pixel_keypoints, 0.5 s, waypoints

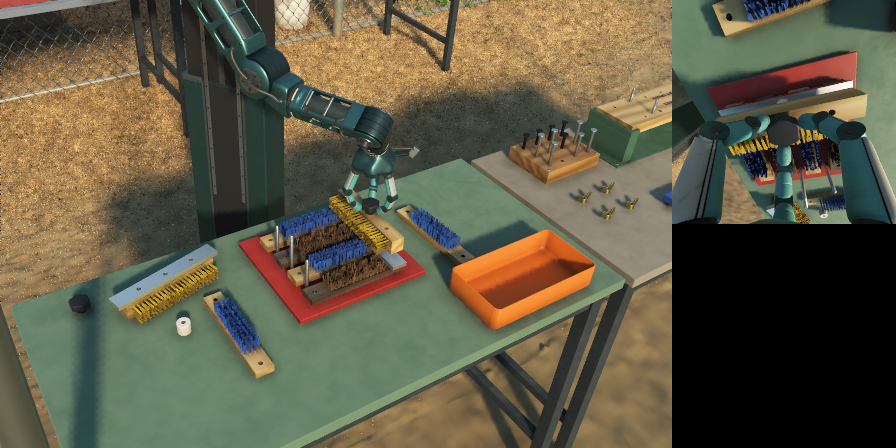R 76 -47 1572, -5 79 61, -20 59 -78, 40, tips 0 -28 152, 24 14 152, -24 14 152. Base. Camera 1044, 4 -79 -61

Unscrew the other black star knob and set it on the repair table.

R537399501547464491519470511t500500500i500500500m500500500 B500500500
